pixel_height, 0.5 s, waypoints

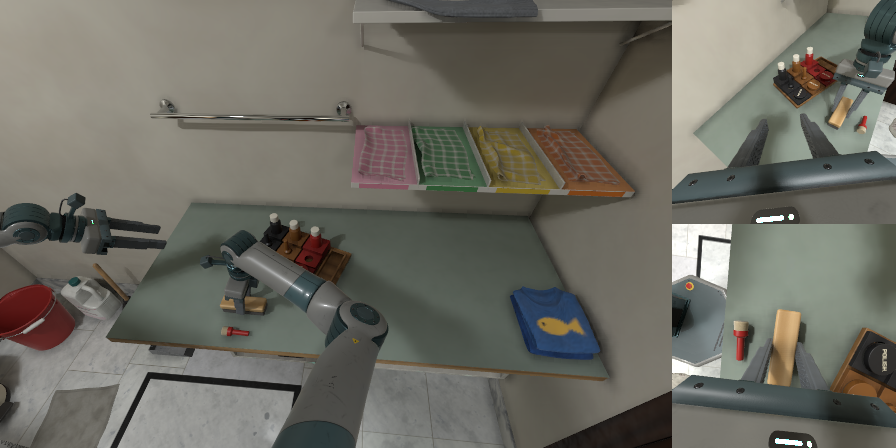R -296 804 484, -21 98 2, 11 0 99, 41. L -511 614 581, 63 65 44, 57 0 -82, 60. Base. Camera 834, -2 71 71, 100 3 0

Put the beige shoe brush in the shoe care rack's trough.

R242298052500501500490 L157236220 B500500500
